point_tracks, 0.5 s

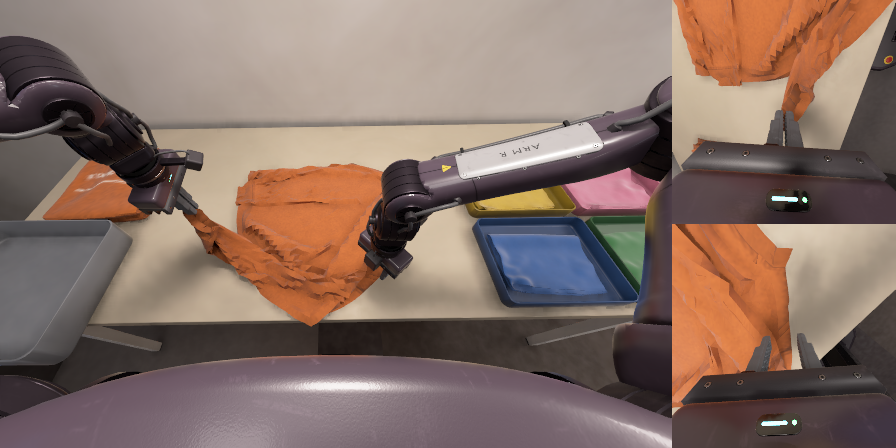R 101 108 592, -1 55 84, 66 64 -41, 37. L -314 -36 518, 1 42 91, 0 91 -42, 3. Base. Head 0 55. Camera 614, -1 -57 -82
0: (385.1, 244.0, 0.491)
1: (367.9, 259.0, 0.604)
2: (384.7, 275.4, 0.580)
10: (150.0, 172.4, 0.410)
11: (188.0, 211.1, 0.514)
12: (190.7, 201.8, 0.523)
base: (0.000, 0.000, 0.000)
head: (0.000, 0.961)

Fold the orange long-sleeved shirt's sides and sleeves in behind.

0: (380.6, 253.5, 0.527)
1: (365.8, 266.9, 0.637)
2: (379.9, 281.0, 0.617)
10: (149.9, 172.4, 0.410)
11: (187.8, 211.7, 0.513)
12: (190.8, 201.3, 0.524)
